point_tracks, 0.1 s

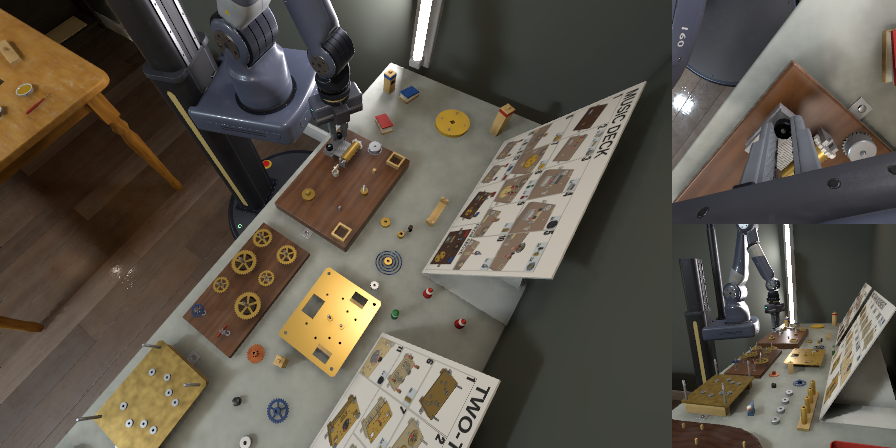R 7 -225 826, 7 43 90, 93 -37 10, 16. Base. Camera 720, -8 -42 -90
0: (333.9, 94.6, 0.718)
1: (331.0, 134.7, 0.825)
2: (344.4, 129.7, 0.828)
base: (0.000, 0.000, 0.000)

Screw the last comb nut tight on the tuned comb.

0: (335.1, 94.7, 0.718)
1: (332.7, 131.8, 0.829)
2: (345.1, 132.4, 0.825)
